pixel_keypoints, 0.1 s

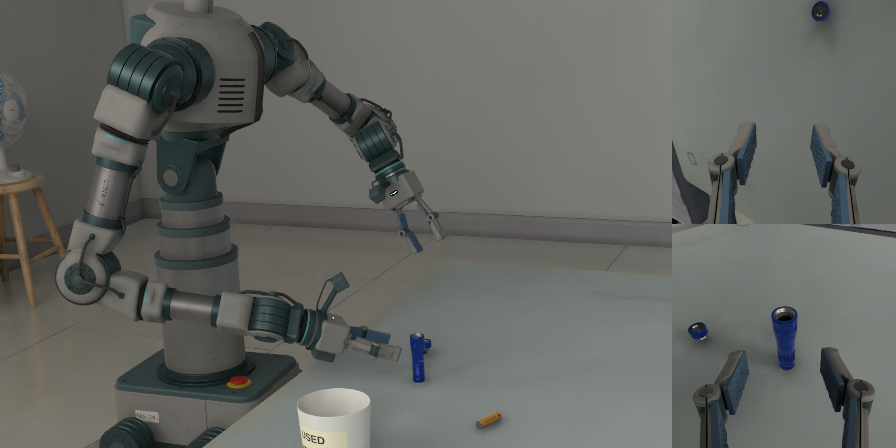R 90 213 1916, 93 24 27, 22 22 -95, 62. L 177 31 2144, 47 88 -7, -72 43 55, 48. Camera 725, -6 -97 -23

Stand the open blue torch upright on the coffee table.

R475617493532638494544660494 L560442500
